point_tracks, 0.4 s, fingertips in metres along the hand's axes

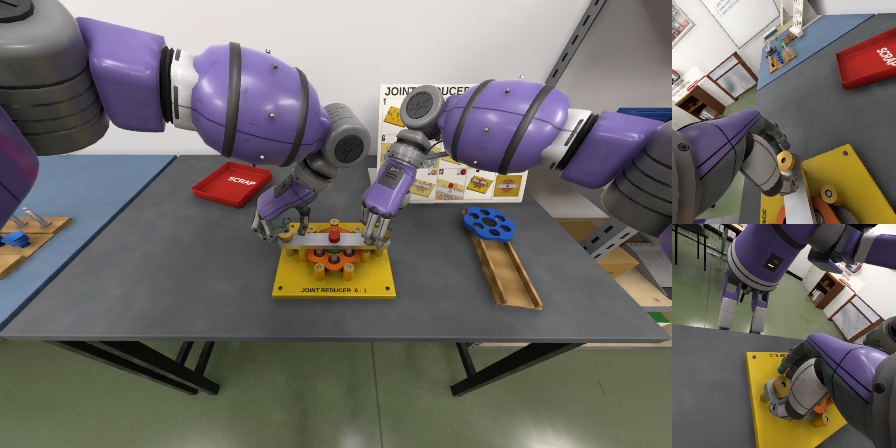R 95 18 451, 0 71 71, -63 55 -55, 41, tips 15 19 124, 24 75 126, 6 74 125, -10 41 65. L -99 16 452, 0 71 71, 98 -13 13, 41, tips 15 -19 124, 24 -75 126, 6 -75 125, -10 -41 65. Base. Head 0 45. Camera 415, 0 -71 -71
0: (393.4, 181.9, 0.366)
1: (389.8, 223.6, 0.467)
2: (374.2, 240.7, 0.434)
3 thumb: (0.015, 0.019, 0.124)
4 index: (0.024, 0.075, 0.126)
5 middle: (0.006, 0.074, 0.125)
6 ring: (-0.010, 0.041, 0.065)
10: (274.5, 181.0, 0.367)
11: (300.9, 229.0, 0.456)
12: (270.2, 233.0, 0.447)
13 thumb: (0.015, -0.019, 0.124)
14 index: (0.024, -0.075, 0.126)
15 middle: (0.006, -0.075, 0.125)
16 ring: (-0.010, -0.041, 0.065)
base: (0.000, 0.000, 0.000)
head: (-0.001, 0.785)

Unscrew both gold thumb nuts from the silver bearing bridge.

0: (393.6, 182.0, 0.366)
1: (397.2, 230.8, 0.453)
2: (368.0, 233.0, 0.449)
5 middle: (0.006, 0.075, 0.125)
6 ring: (-0.010, 0.041, 0.066)
10: (274.1, 181.0, 0.367)
11: (297.0, 237.4, 0.439)
12: (274.6, 224.7, 0.464)
14 index: (0.024, -0.076, 0.125)
15 middle: (0.007, -0.075, 0.125)
16 ring: (-0.010, -0.040, 0.066)
head: (0.001, 0.784)
